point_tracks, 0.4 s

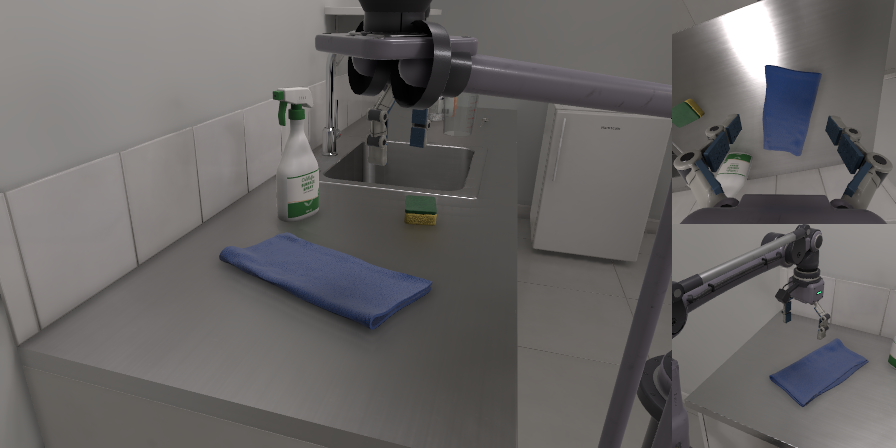R 87 -96 705, -1 92 39, -57 31 -76, 106. Camera 405, 1 -92 -38
0: (403.4, 63.7, 0.658)
1: (418.0, 145.2, 0.753)
2: (374.8, 164.1, 0.657)

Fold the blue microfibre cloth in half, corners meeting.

done
